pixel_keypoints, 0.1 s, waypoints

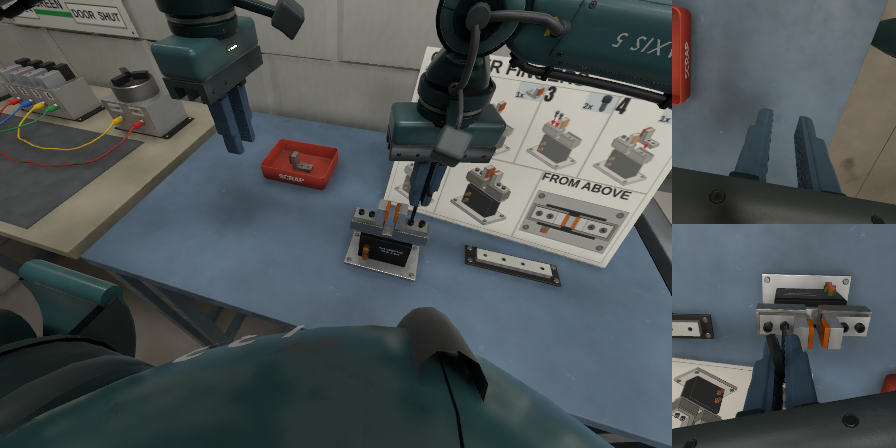R 117 -39 372, 1 64 77, -100 -3 3, 5. L -127 -114 356, 0 64 77, -30 73 -61, 20. Base. Head 17 50. Camera 1279, 0 -64 -76

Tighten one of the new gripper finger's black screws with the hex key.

R607333511587461497576452518 L372208502396382501411358501 B500500500 E497498
